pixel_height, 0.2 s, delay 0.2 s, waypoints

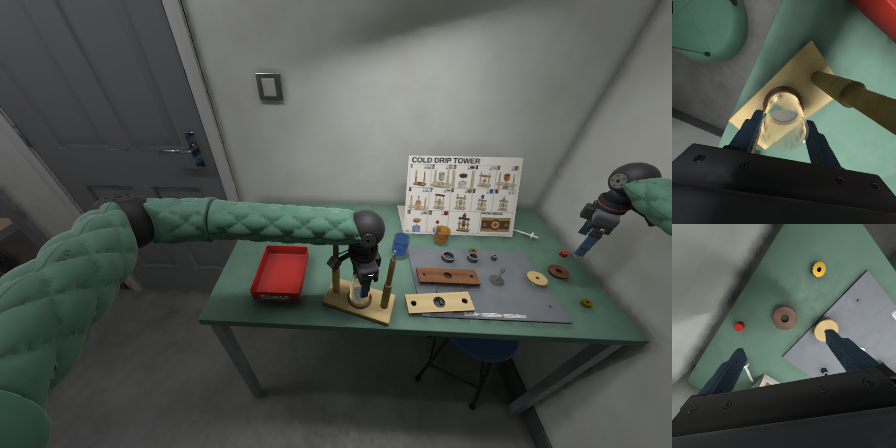R 742 538 565, 0 100 0, -65 0 -76, 110. L 67 597 452, 0 100 1, -25 -1 97, 57. Base. Camera 688, 0 64 77, 100 0 0

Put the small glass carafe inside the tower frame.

R582240150 L359284085500500500496 B500501500
